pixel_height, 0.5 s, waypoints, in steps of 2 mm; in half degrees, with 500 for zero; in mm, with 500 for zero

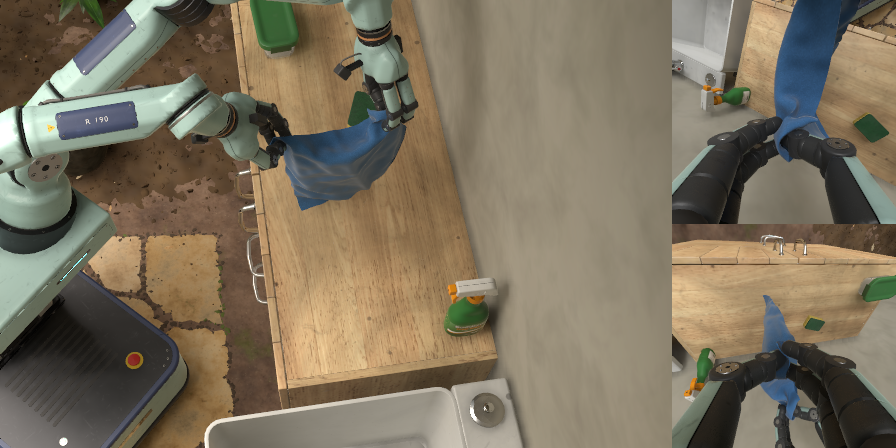R -93 1337 827, 44 85 31, -13 -28 95, 0, tips 0 -8 177, 15 6 179, -15 6 178. L 112 1331 881, 19 94 -27, -54 33 78, 0, tips 0 2 174, 15 -10 178, -15 -11 175. Camera 2509, 1 90 44, 100 -1 0

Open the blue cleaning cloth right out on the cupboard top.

R276140586t500531481i500475487m500476486 L389114589500500500500t500477485i500523488m500514493
